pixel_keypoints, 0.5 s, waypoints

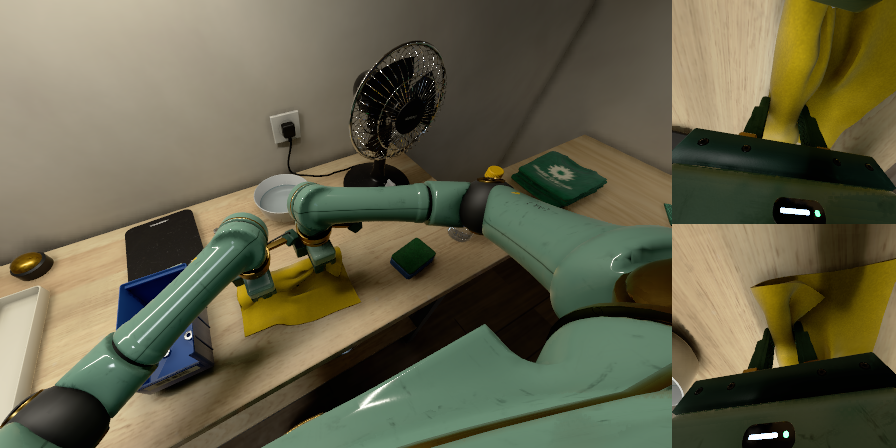R -48 92 620, -4 59 80, 43 74 -52, 27. L -163 136 581, -7 52 85, 41 79 -45, 38. Base. Head -25 50. Camera 555, 0 -64 -77

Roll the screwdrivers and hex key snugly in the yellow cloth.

R484532468476545484482567503 L421577474430604507423571483 B500500500
